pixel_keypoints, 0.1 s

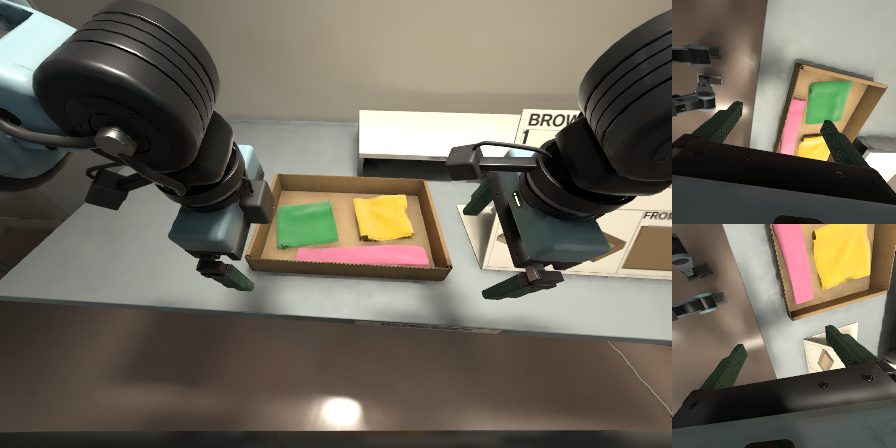R 196 30 315, 1 49 87, 6 -87 49, 110. L -112 23 326, 1 49 87, 7 -87 49, 110. Base. Head 0 49. Camera 436, 0 -66 -75

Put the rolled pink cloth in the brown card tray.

done
